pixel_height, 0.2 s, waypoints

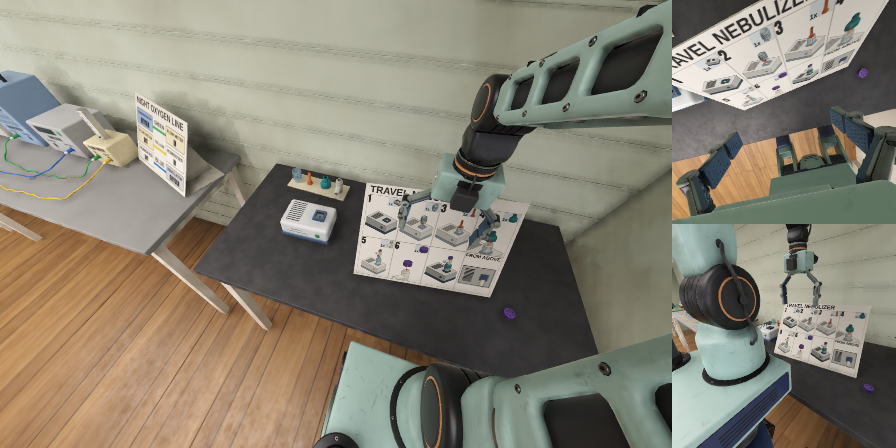R 221 424 305, 0 100 0, 95 0 -32, 138. Base. Camera 708, 0 79 62, 100 0 0

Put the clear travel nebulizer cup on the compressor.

R434232284500500500500 B501506499
